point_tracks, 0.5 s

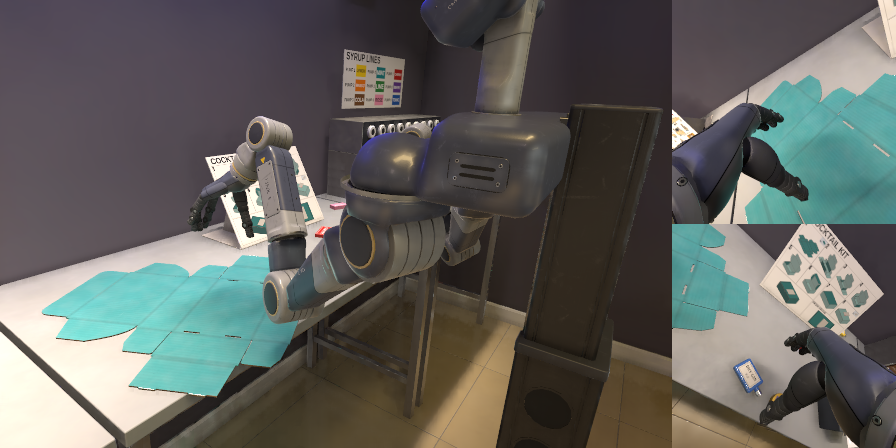R 89 -39 1164, -4 95 31, -83 -21 52, 96, tips 15 -12 123, 21 106 124, 4 106 125, -13 107 122, -28 104 102. L -239 9 915, -5 95 31, 94 15 -31, 96, tips 15 12 123, 21 -106 124, 4 -106 125, -13 -107 122, -28 -104 102. Base. Camera 1368, 4 -95 -31
0: (370.2, 165.8, 1.127)
1: (385.9, 212.9, 1.133)
2: (349.5, 205.0, 1.194)
3: (0.015, -0.012, 0.123)
4: (0.021, 0.106, 0.124)
5: (0.004, 0.106, 0.125)
6: (-0.013, 0.107, 0.122)
7: (-0.028, 0.104, 0.102)
10: (223.3, 172.7, 0.878)
11: (248.3, 231.4, 0.897)
12: (202.4, 223.0, 0.933)
13: (0.015, 0.012, 0.123)
14: (0.021, -0.106, 0.124)
15: (0.004, -0.106, 0.125)
16: (-0.013, -0.107, 0.122)
17: (-0.028, -0.104, 0.102)
base: (0.000, 0.000, 0.000)

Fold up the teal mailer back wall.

0: (369.9, 165.8, 1.127)
1: (385.7, 213.0, 1.133)
2: (349.3, 205.1, 1.194)
10: (229.4, 220.8, 0.869)
11: (256.2, 277.0, 0.899)
12: (204.4, 270.7, 0.912)
